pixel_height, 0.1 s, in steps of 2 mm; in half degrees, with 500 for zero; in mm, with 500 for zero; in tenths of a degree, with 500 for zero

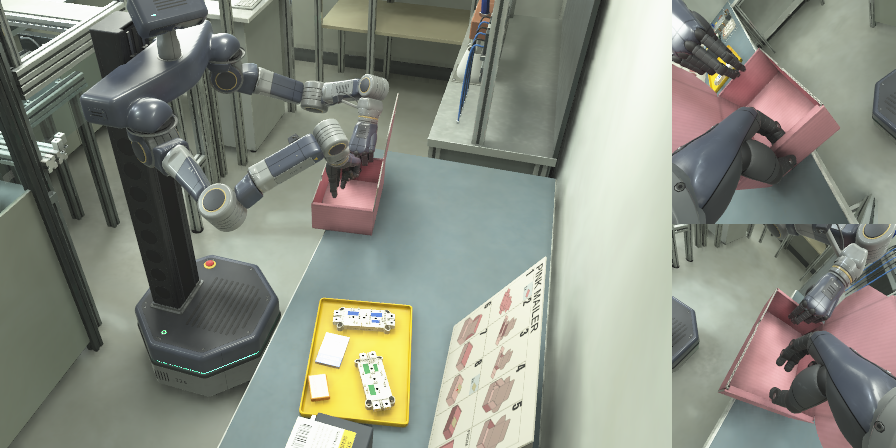R 4 987 1329, -2 100 -8, 29 8 95, 31, tips 15 24 125, 24 70 125, 6 70 125, -10 40 66, -22 39 59. L 65 1055 1523, 4 100 3, 33 -4 94, 3, tips 18 -36 123, 23 -55 124, 7 -53 123, -10 -43 56, -22 -41 51. Base. Camera 1954, 0 64 77, 100 0 0

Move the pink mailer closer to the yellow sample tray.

R332197477501495500501t500500500i500501500r500500500l500500500 L356167448501500501497t503460477i496521489m497515491r500501500l500500500 B500500500
